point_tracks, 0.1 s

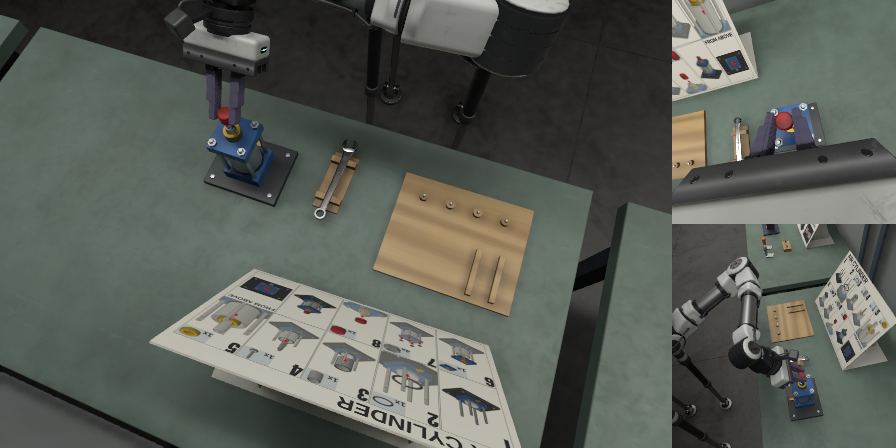R -170 -170 655, -17 81 56, -94 -31 16, 23. Base. Camera 747, -5 -33 -94
0: (226.3, 28.8, 0.588)
1: (236.5, 115.9, 0.652)
2: (211.5, 108.5, 0.659)
base: (0.000, 0.000, 0.000)

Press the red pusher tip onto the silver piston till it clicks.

0: (224.2, 28.5, 0.590)
1: (227.7, 113.4, 0.656)
2: (216.0, 109.9, 0.659)
